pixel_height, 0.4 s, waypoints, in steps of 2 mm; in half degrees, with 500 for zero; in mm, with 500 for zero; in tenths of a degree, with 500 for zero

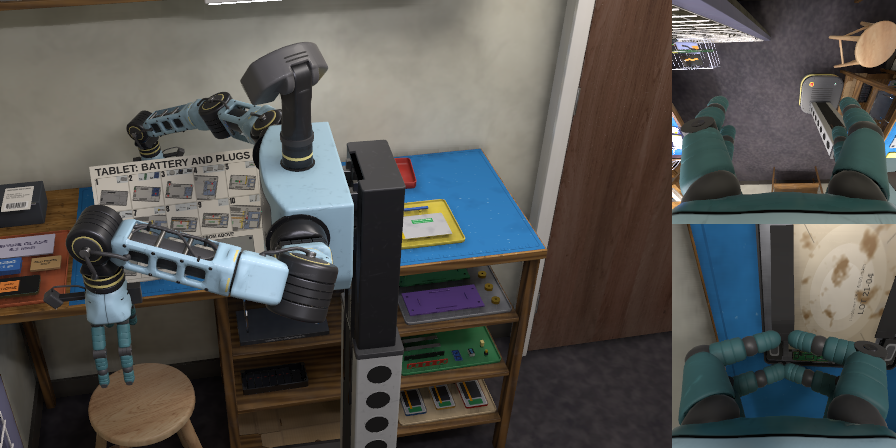R -494 1353 2032, 11 99 8, 20 6 -98, 5, tips 19 -10 108, 19 11 108, -19 6 107, -19 -5 107. L -337 939 961, 0 100 0, -16 0 99, 112, tips 19 66 131, 19 -66 131, -19 -66 131, -19 66 131. Base. Camera 2227, 0 59 81, 100 -1 0

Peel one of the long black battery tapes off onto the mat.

R162186442495501499495t500506496i500490492m500493495r500507495 L117346644500500500500 B500500500
